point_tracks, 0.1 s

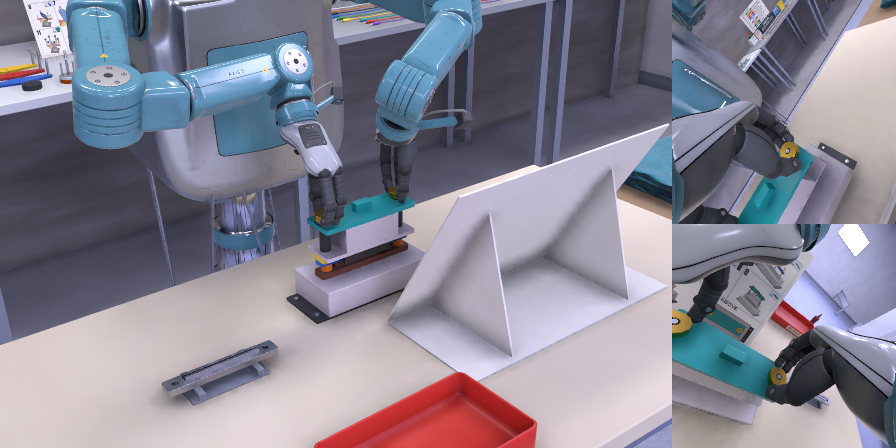R -17 -17 1288, 4 90 44, 38 40 -84, 29, tips 15 22 125, 23 66 125, 7 66 125. L 98 -56 1360, 3 89 45, 20 43 -88, 25, tips 16 -26 125, 24 -65 126, 6 -67 126. Base. Camera 713, -3 -90 -44
0: (320.5, 136.6, 1.235)
1: (318.0, 205.4, 1.309)
2: (330.0, 217.9, 1.267)
3: (0.015, 0.022, 0.125)
4: (0.023, 0.066, 0.125)
5: (0.007, 0.066, 0.125)
10: (396.6, 115.9, 1.307)
11: (400.4, 193.2, 1.340)
12: (393.1, 182.0, 1.380)
13: (0.016, -0.026, 0.125)
14: (0.024, -0.065, 0.126)
15: (0.006, -0.067, 0.126)
base: (0.000, 0.000, 0.000)

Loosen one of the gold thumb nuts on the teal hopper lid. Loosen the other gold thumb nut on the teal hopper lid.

0: (320.5, 136.6, 1.235)
1: (318.4, 205.8, 1.307)
2: (329.5, 217.4, 1.269)
3: (0.014, 0.022, 0.125)
4: (0.023, 0.062, 0.125)
5: (0.007, 0.062, 0.125)
10: (396.7, 116.0, 1.307)
11: (399.2, 191.4, 1.346)
12: (394.2, 183.9, 1.373)
13: (0.016, -0.034, 0.122)
14: (0.023, -0.061, 0.124)
15: (0.007, -0.065, 0.124)
